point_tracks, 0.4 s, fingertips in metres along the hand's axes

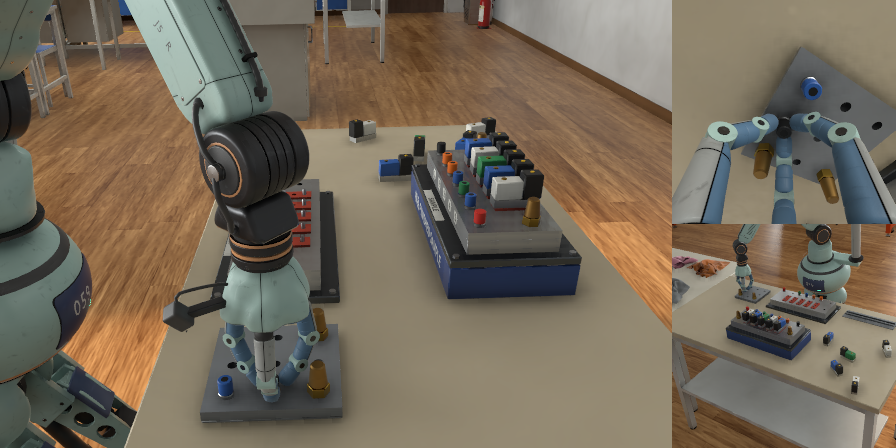R -69 167 656, 2 90 44, -3 -44 90, 16, tips 0 -16 146, 14 8 147, -14 8 146. Base. Camera 1294, -2 -90 -44
0: (263.8, 282.7, 0.603)
1: (270.2, 389.2, 0.640)
2: (272.4, 367.0, 0.672)
3 thumb: (0.000, -0.016, 0.146)
4 index: (0.014, 0.008, 0.147)
5 middle: (-0.014, 0.008, 0.146)
base: (0.000, 0.000, 0.000)

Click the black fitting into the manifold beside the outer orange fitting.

0: (262.7, 270.3, 0.596)
1: (269.8, 373.6, 0.640)
2: (271.1, 361.3, 0.658)
3 thumb: (0.000, -0.009, 0.144)
4 index: (0.006, 0.004, 0.143)
5 middle: (-0.005, 0.003, 0.143)
